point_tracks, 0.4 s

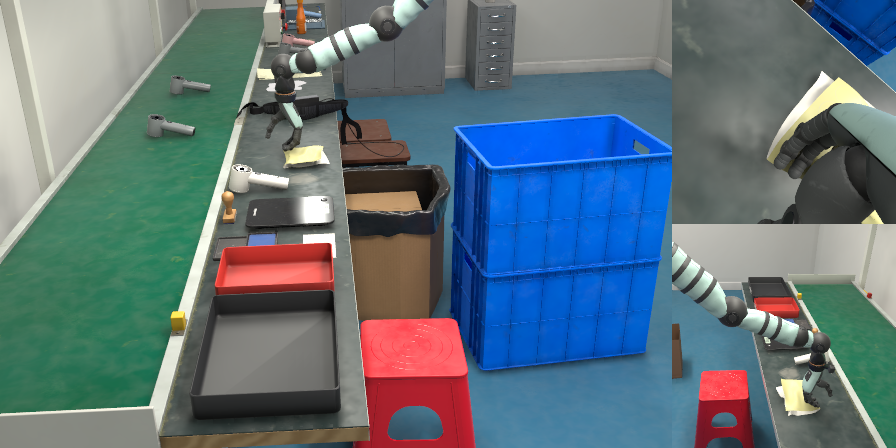R -182 -260 2369, -57 75 33, 81 47 34, 46, tips 15 16 124, 23 77 125, 5 78 125, -13 77 122, -34 77 109. Base. Camera 792, -4 -91 -42
0: (298.0, 108.0, 2.328)
1: (267.4, 133.5, 2.357)
2: (285.3, 144.3, 2.380)
3: (0.015, 0.016, 0.124)
4: (0.023, 0.077, 0.125)
5: (0.005, 0.078, 0.125)
6: (-0.013, 0.077, 0.122)
7: (-0.034, 0.077, 0.109)
base: (0.000, 0.000, 0.000)

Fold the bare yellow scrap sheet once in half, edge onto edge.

0: (302.8, 93.9, 2.329)
1: (272.3, 120.4, 2.350)
2: (290.1, 131.1, 2.375)
5: (0.005, 0.077, 0.125)
6: (-0.014, 0.077, 0.122)
